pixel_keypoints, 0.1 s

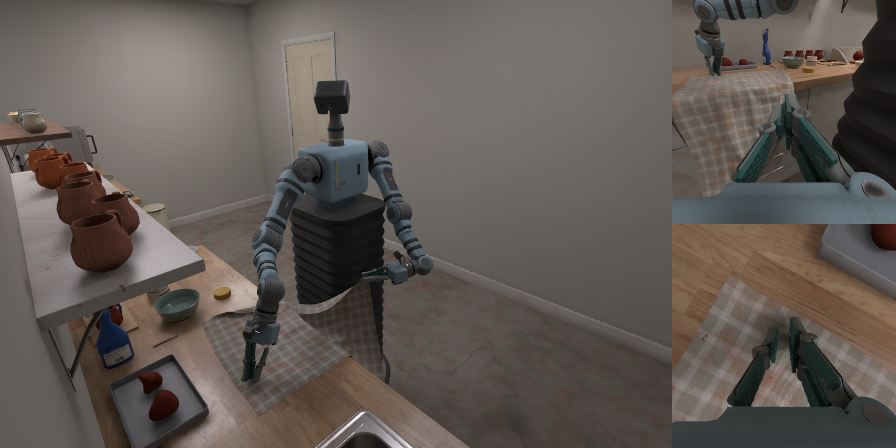R -226 409 969, -20 98 -7, -93 -17 32, 14. L 117 205 1338, -97 19 -18, -24 -37 90, 2. Camera 1678, -4 -92 -39

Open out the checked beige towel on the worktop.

R422660495418730489404723492 L560570499529579496530581503
